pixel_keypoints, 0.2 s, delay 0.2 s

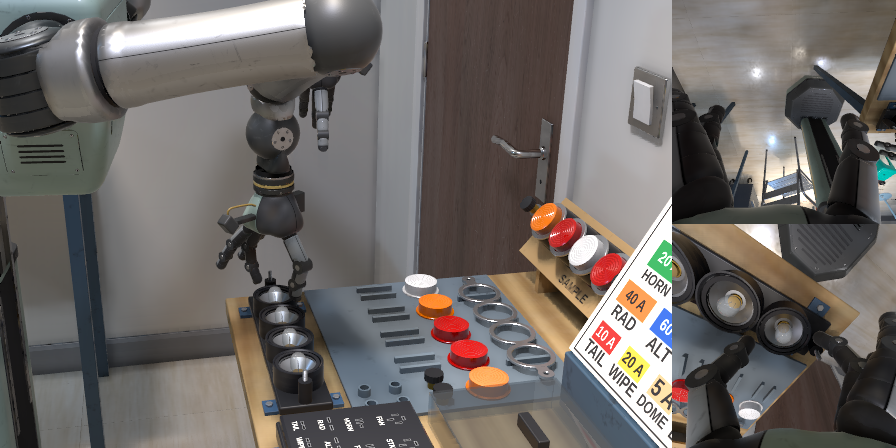R -92 87 1365, -1 93 37, -73 -26 63, 65, tips 0 -42 145, 23 98 133, 0 40 146, -23 99 132. L -31 -171 1659, -1 93 37, 11 37 -92, 126, tips 0 76 145, 23 -100 131, 0 -74 147, -23 -100 131. Base. Camera 646, 1 -93 -37

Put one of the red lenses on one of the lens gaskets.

R476456474499583474454558475t500499500i500504497m500500500r500503497 L483264500t500500500i500497497r500497497 B500500500
